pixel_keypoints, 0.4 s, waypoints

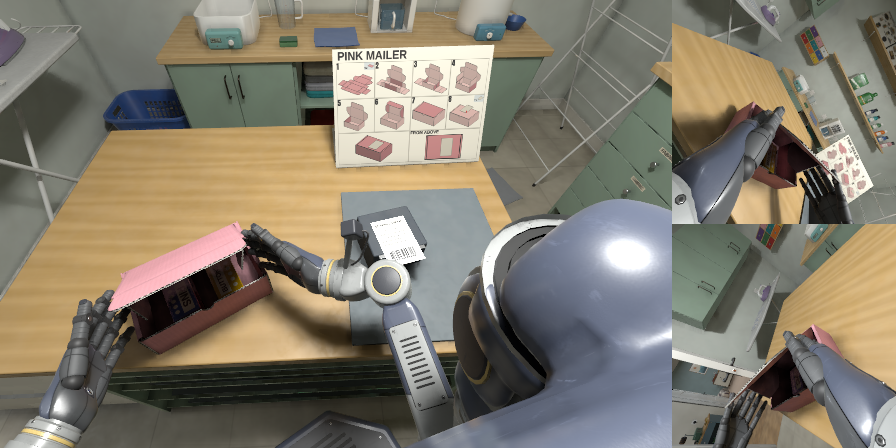R -154 83 507, -93 30 -21, -34 -51 79, 28, tips 55 104 75, 27 143 97, 4 151 104, -18 145 97, -40 123 85. L -279 144 457, 72 -54 44, 67 36 -65, 29, tips 56 -104 74, 27 -143 97, 3 -152 103, -18 -145 97, -40 -123 85. Base. Head -32 52. Camera 1471, 0 -62 -79

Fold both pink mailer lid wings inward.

R472541502404591502400565494t500500500i499498503m500500501r500499500l500500500 L220737507315659504307634499t500500500i500500500m498506507r500500500l500500500 B500500500 E500500
